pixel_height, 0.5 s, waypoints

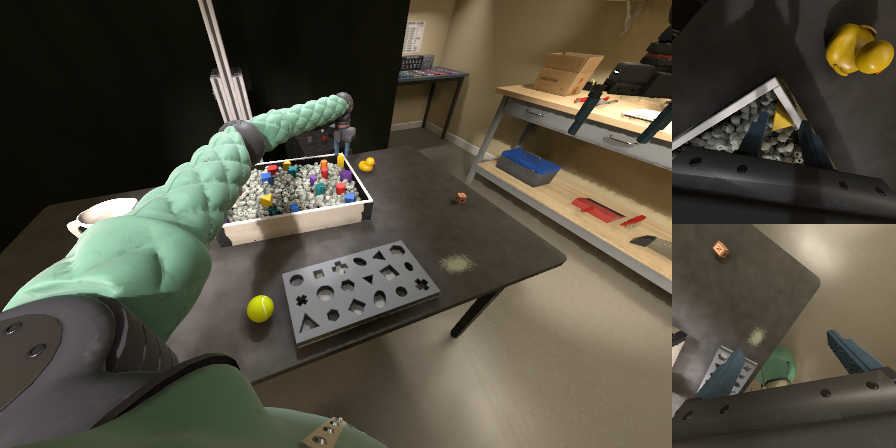R 592 187 493, 0 100 0, 91 0 -41, 110. L 24 470 991, 0 100 0, 87 0 -49, 41. Base. Head 24 42. Camera 587, 0 68 73, 100 0 0

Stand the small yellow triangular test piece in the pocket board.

R608131399500500500500 L341154111500500500474 B500500500
